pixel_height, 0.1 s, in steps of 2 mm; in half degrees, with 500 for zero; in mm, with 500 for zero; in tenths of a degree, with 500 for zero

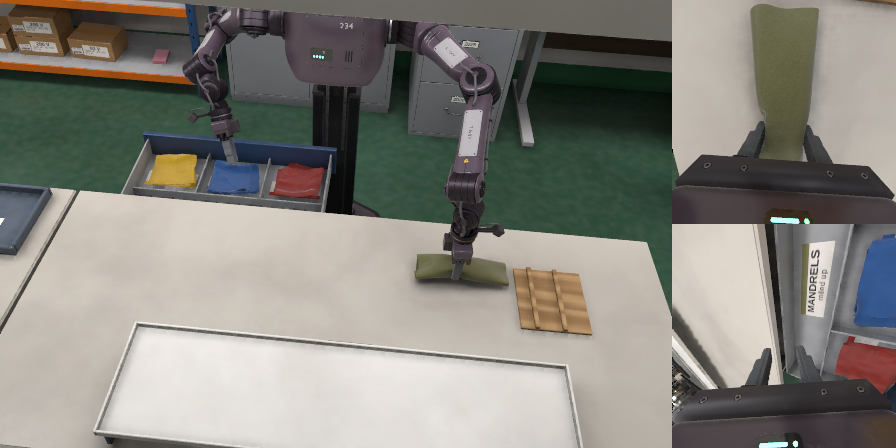R -272 1234 1449, 24 83 -50, 7 50 87, 35. L 361 1289 1092, 1 100 0, -8 0 -100, 50. Base. Camera 2130, 2 72 69, 100 -3 0

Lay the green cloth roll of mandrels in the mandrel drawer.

R231158448 L454265422500500500491 B500500500
